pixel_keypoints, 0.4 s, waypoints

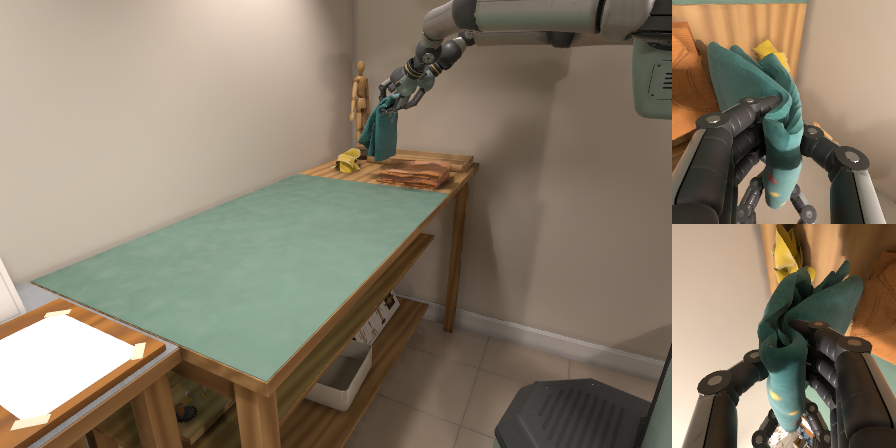R 224 -439 1469, -71 62 33, 64 77 -7, 9, tips 0 -13 145, 23 13 147, 0 14 145, -23 14 148. L 165 -399 1370, -44 44 78, -64 -77 7, 5, tips 0 13 145, 23 -12 147, 0 -11 144, -23 -13 147. Base. Camera 1207, -1 -93 -36

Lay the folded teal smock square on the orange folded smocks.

R586300512558332512562338512t500517492i500498499m500484494r500497499 L568306514546338512548343513t500484492i500502499m500513495r500502500 B500500500
